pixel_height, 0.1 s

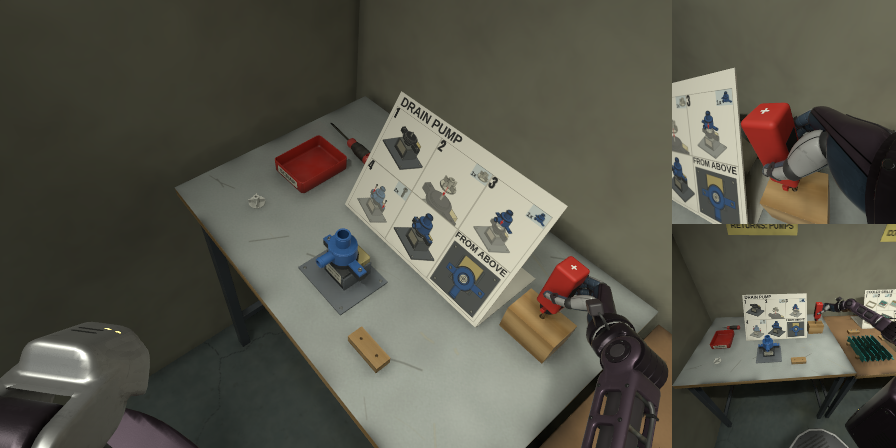R 390 728 461, -50 57 65, 79 0 61, 37, tips 16 16 106, 18 65 106, 3 65 106, -10 66 102, -24 84 88. Base. Camera 891, 0 77 64, 100 0 0

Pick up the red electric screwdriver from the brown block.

R559288162500500500484t503528493i500490499m500487497r500499500l500500500 B500500500
